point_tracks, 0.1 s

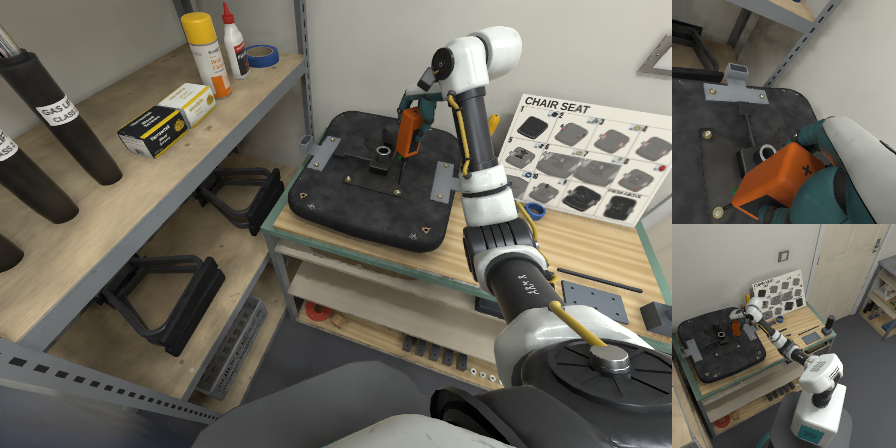R 177 -219 661, -3 61 79, -47 -70 53, 36, tips 17 19 125, 24 70 126, 6 70 125, -11 43 56, -22 42 51. Base. Head -20 50. Camera 677, 0 -63 -78
0: (425.6, 75.9, 0.567)
1: (418.7, 135.1, 0.647)
2: (404.0, 122.4, 0.676)
3: (0.017, 0.019, 0.125)
4: (0.024, 0.070, 0.126)
5: (0.006, 0.070, 0.125)
6: (-0.011, 0.043, 0.056)
7: (-0.022, 0.042, 0.051)
base: (0.000, 0.000, 0.000)
head: (-0.348, 0.873)

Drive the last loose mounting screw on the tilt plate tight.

0: (411.8, 72.9, 0.573)
1: (405.1, 130.1, 0.657)
2: (393.8, 121.4, 0.677)
3: (0.018, 0.054, 0.113)
4: (0.022, 0.053, 0.120)
5: (0.005, 0.054, 0.119)
7: (-0.021, 0.041, 0.052)
